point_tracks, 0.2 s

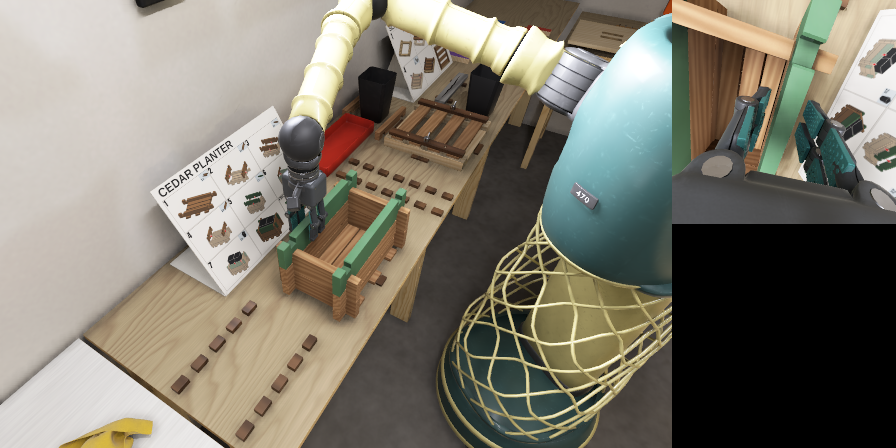R -66 1 981, 0 71 70, -85 -37 37, 42. Camera 854, 0 -71 -71
0: (303.4, 182.9, 0.896)
1: (317.4, 228.6, 0.969)
2: (294.9, 218.6, 0.992)

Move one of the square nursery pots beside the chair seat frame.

0: (303.2, 175.4, 0.881)
1: (318.1, 222.7, 0.953)
2: (293.8, 212.0, 0.978)
